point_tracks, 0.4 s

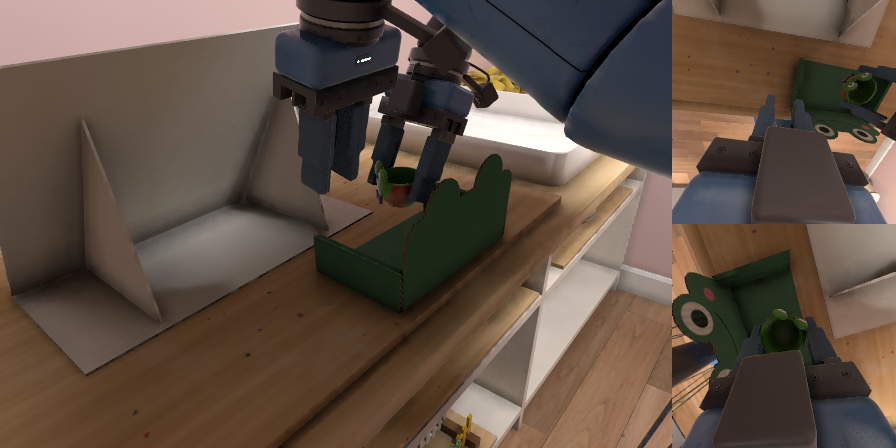R 76 -48 597, -28 94 19, -64 -34 69, 58. L -5 -50 451, -7 79 61, 70 -39 59, 26. Base. Camera 333, -4 -89 -46
0: (430.5, 83.1, 0.574)
1: (423.4, 192.1, 0.570)
2: (375.6, 173.8, 0.625)
10: (340.2, 32.7, 0.378)
11: (346.9, 160.3, 0.465)
12: (310.9, 176.8, 0.438)
base: (0.000, 0.000, 0.000)

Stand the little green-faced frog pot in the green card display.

0: (409.2, 94.5, 0.540)
1: (404.4, 209.9, 0.536)
2: (355.0, 192.4, 0.582)
10: (339.9, 32.9, 0.379)
11: (346.8, 160.4, 0.465)
12: (310.7, 176.9, 0.438)
